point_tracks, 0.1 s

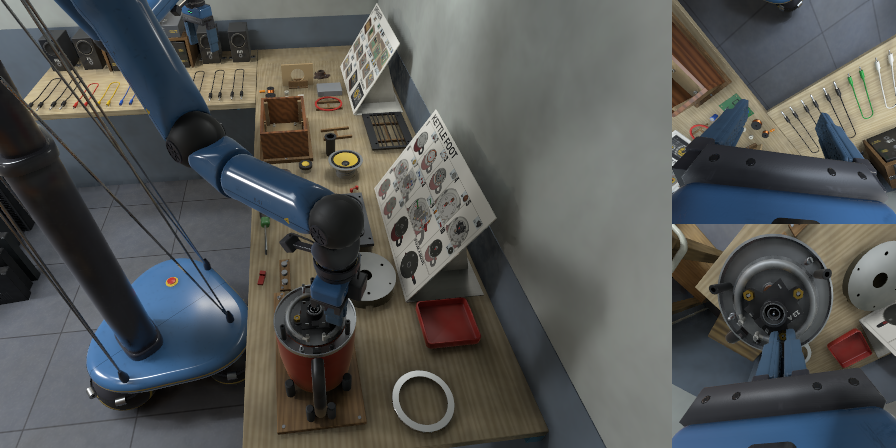R 1 155 729, 0 71 70, 37 -65 66, 9. L -446 -608 1422, 0 71 70, -80 -42 42, 94. Base. Camera 841, 0 -71 -70
0: (335.5, 268.7, 0.645)
1: (332.3, 319.5, 0.720)
2: (338.5, 306.1, 0.739)
10: (194.4, 4.5, 1.338)
11: (191.7, 38.8, 1.446)
12: (214.3, 46.9, 1.398)
base: (0.000, 0.000, 0.000)

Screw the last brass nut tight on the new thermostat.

0: (334.4, 269.3, 0.644)
1: (325.7, 321.6, 0.716)
2: (342.8, 305.3, 0.740)
10: (194.3, 4.5, 1.338)
11: (191.6, 38.8, 1.447)
12: (214.2, 46.9, 1.398)
